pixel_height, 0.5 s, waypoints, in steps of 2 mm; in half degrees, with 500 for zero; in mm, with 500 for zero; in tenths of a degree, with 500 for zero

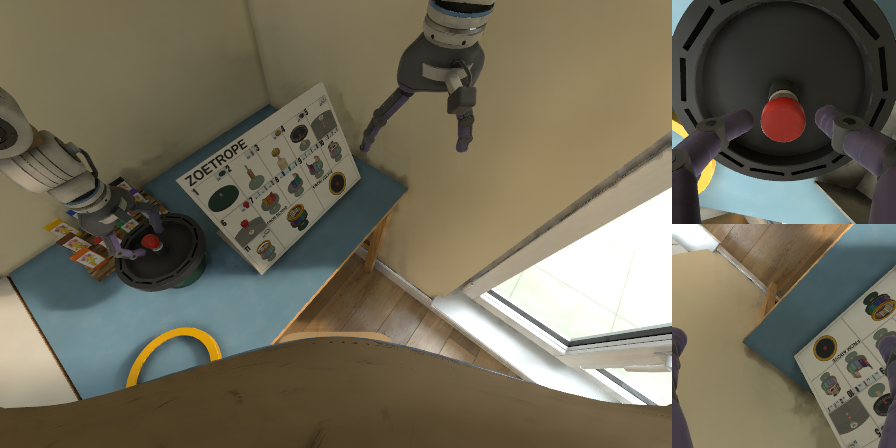R 119 284 306, 0 100 0, -100 0 0, 126, tips 0 -74 146, 0 74 147. L -403 507 256, 0 100 0, 34 0 94, 41, tips 0 29 146, 0 -28 147. Base. Camera 1388, 0 86 50, 100 0 0

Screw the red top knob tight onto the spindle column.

R413143552i500500500 L147239440500371500501t500501500i500500500 B500500500
